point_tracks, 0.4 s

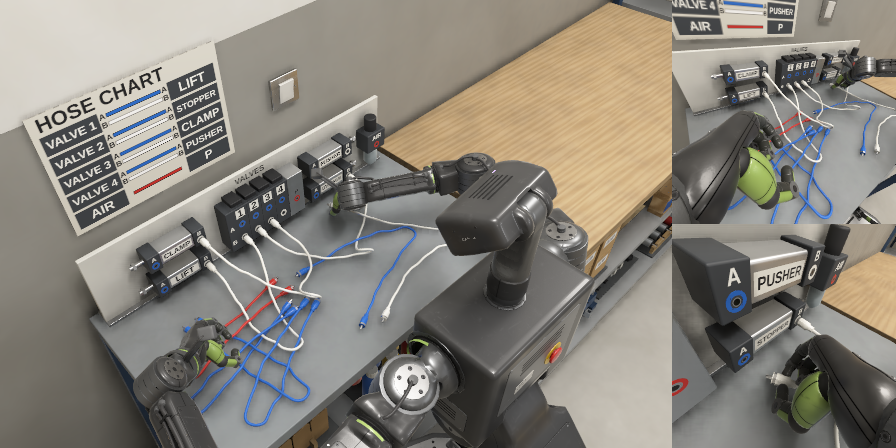R -1 -42 1653, -37 52 77, 43 -64 64, 2, tips 17 34 106, 18 57 108, 7 44 63, -10 41 57, -22 41 52. L -192 233 1155, 62 30 72, 46 61 -64, 14, tips 17 -26 107, 17 -68 108, 7 -44 74, -10 -41 66, -21 -39 60. Base. Camera 1147, -4 -71 -70
0: (351.7, 182.6, 1.560)
1: (332.9, 210.3, 1.646)
2: (336.4, 205.2, 1.660)
3: (0.017, 0.034, 0.106)
4: (0.018, 0.057, 0.108)
5: (0.007, 0.044, 0.063)
6: (-0.010, 0.041, 0.057)
7: (-0.022, 0.041, 0.052)
10: (183.8, 334.5, 1.068)
11: (237.4, 351.7, 1.144)
12: (231.1, 338.2, 1.166)
13: (0.017, -0.026, 0.107)
14: (0.017, -0.068, 0.108)
15: (0.007, -0.044, 0.074)
16: (-0.010, -0.041, 0.066)
17: (-0.021, -0.039, 0.060)
base: (0.000, 0.000, 0.000)

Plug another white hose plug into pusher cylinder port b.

0: (352.4, 180.3, 1.553)
1: (333.8, 208.2, 1.639)
2: (336.9, 203.6, 1.652)
3: (0.020, 0.051, 0.096)
4: (0.022, 0.041, 0.097)
5: (0.007, 0.045, 0.063)
6: (-0.011, 0.042, 0.056)
7: (-0.022, 0.042, 0.051)
10: (183.8, 334.5, 1.068)
11: (237.4, 351.6, 1.144)
12: (231.1, 338.1, 1.166)
